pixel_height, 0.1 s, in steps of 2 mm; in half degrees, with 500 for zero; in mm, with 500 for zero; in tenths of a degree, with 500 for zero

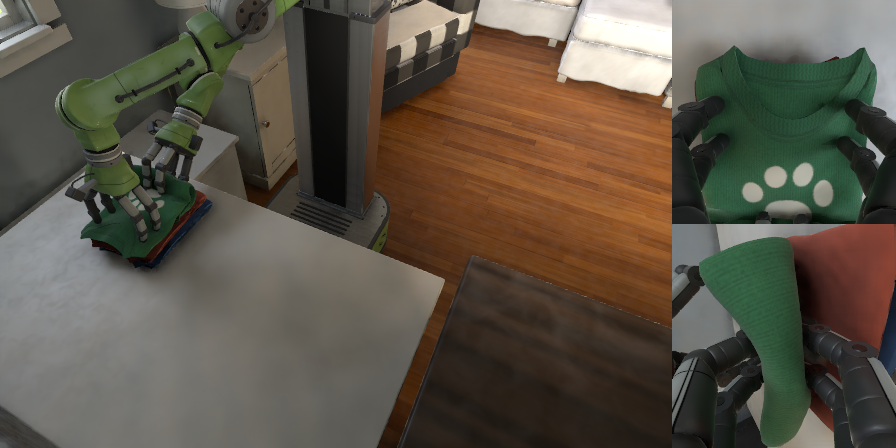R -386 663 663, -34 54 -77, 22 84 49, 5, tips 18 -13 146, 18 8 144, -18 9 145, -18 -11 145. L -429 664 567, -7 99 -15, -91 0 41, 99, tips 19 58 147, 18 -57 147, -18 -58 146, -18 57 146. Base. Camera 1490, 0 76 65, 100 0 0

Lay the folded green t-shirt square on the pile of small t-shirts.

R158186415501500500495t500514494i500482492m500481491r500520491 L126221412500500500501t500500500i500500500m500499500r500501500 B500500500
